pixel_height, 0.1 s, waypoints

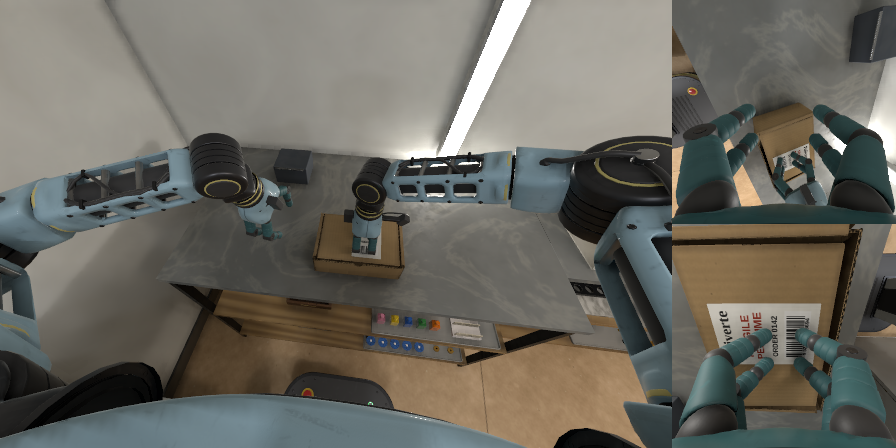R 71 523 337, 0 100 4, -11 4 -99, 23, tips 18 -20 131, 19 19 131, -19 19 131, -19 -20 131. L -136 415 337, 11 93 36, 26 -38 89, 60, tips 19 38 131, 19 -38 131, -19 -38 131, -19 38 131. Base. Head 7 53. Camera 616, 0 80 60, 100 0 0

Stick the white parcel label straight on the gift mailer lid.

R371241100499500500499t500500500i500501500m500500500r500500500 L275215201500500500501t500500501i500499500m500499500r500500500 B500500500 E501500
